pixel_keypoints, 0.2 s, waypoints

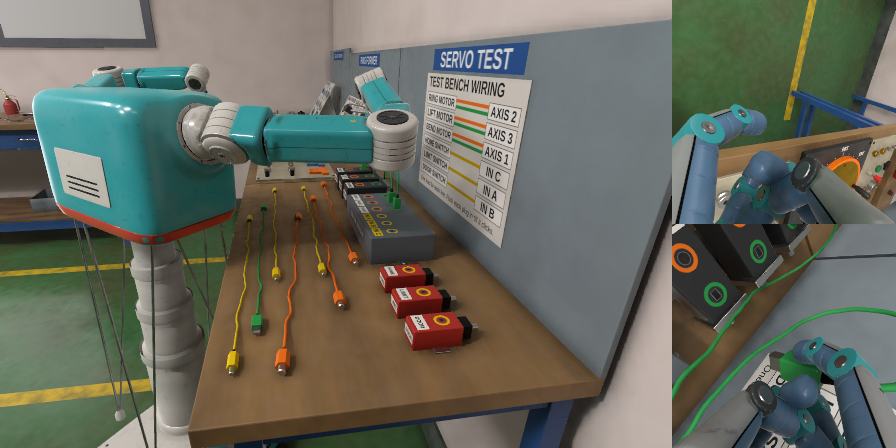R 141 -261 1129, 25 36 90, 88 -48 -5, 0, tips 0 26 79, 18 0 126, 0 19 126, 15 0 92. L -510 -371 1453, -22 55 81, -87 -48 8, 0, tips 0 -26 78, 25 0 123, 0 -25 124, 15 0 92. Base. Camera 1256, 0 -92 -39

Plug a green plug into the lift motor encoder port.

R540338532542376530548371531t500497506i489501496m500488495r504500491 L363315500363351500368354500t500502506i500500500m500500500r503500491 B500500500
